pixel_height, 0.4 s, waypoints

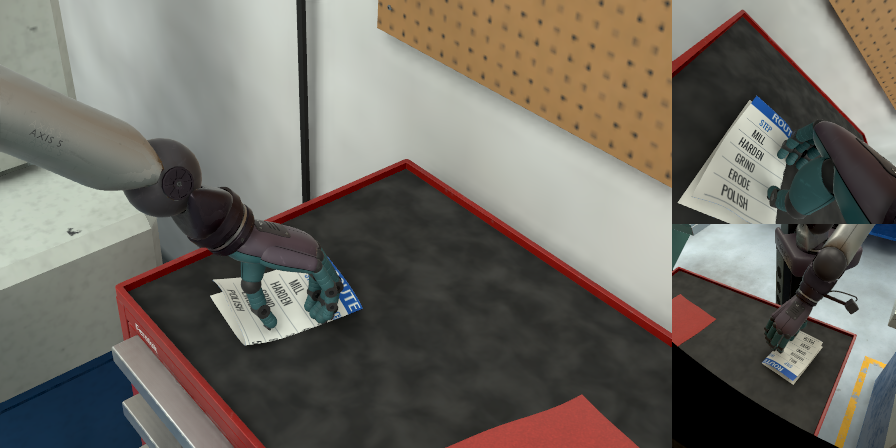R -42 700 762, 11 98 -14, 91 -4 41, 36, tips 14 21 124, 21 72 126, 4 72 125, -12 73 122, -28 75 109. Camera 720, 1 60 80, 100 -1 0

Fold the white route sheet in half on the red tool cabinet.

R290315012501502499501t500500500i500500500m500500500r500500500l500500500
